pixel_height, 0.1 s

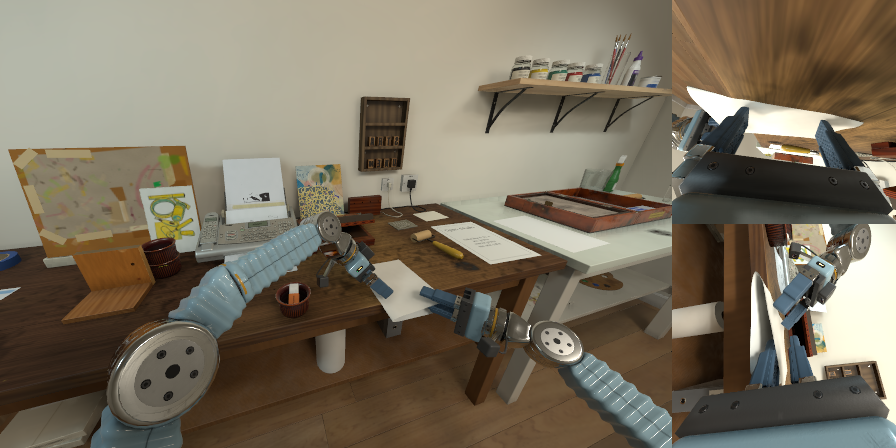R 214 374 424, -80 2 59, -4 -100 -1, 19. L 108 371 488, 65 74 19, -28 0 96, 94. Camera 390, 0 40 92, 100 0 0

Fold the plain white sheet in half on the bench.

R432303016500500500500 L376279017500500501500
